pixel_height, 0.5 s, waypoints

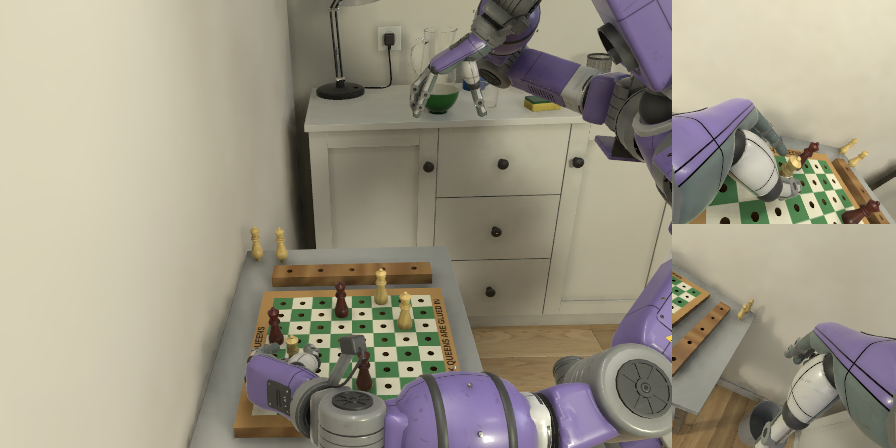R 195 332 1055, 0 100 0, -99 0 13, 96, tips 15 -12 123, 21 106 124, 4 106 125, -13 107 122. L -82 516 616, 12 35 93, 99 -2 -12, 19, tips 15 -23 125, 15 -70 126, 7 -43 73, -10 -40 66. Base. Camera 581, -2 47 88, 100 4 0

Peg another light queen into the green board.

L286312118t500500500i500500500m500500500r500500499 B500500500
